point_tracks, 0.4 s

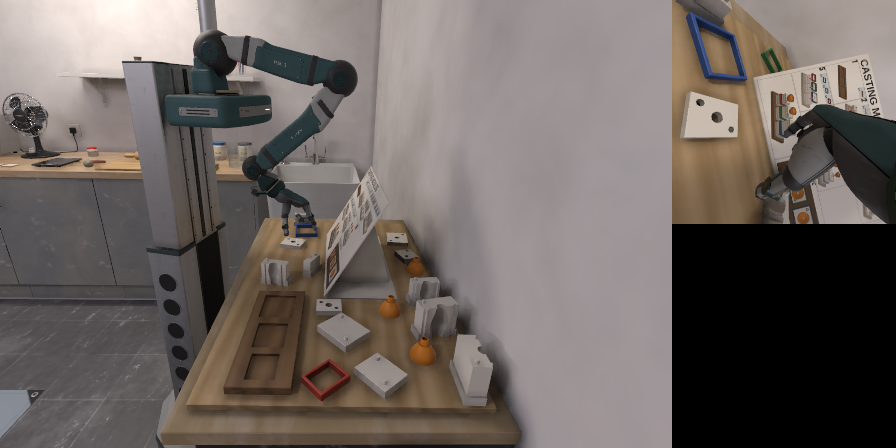R -112 17 1133, 19 98 0, 88 -17 44, 56, tips 15 -2 125, 15 95 126, 6 43 74. Base. Camera 528, 2 -93 -36
0: (292.9, 191.4, 1.133)
1: (288.8, 230.3, 1.116)
2: (310.8, 226.2, 1.149)
3: (0.015, -0.002, 0.125)
4: (0.015, 0.095, 0.126)
5: (0.006, 0.043, 0.074)
base: (0.000, 0.000, 0.000)

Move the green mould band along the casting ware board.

0: (304.1, 185.4, 1.204)
1: (303.6, 222.3, 1.196)
2: (320.8, 216.9, 1.242)
3: (0.016, -0.002, 0.125)
5: (0.006, 0.044, 0.074)
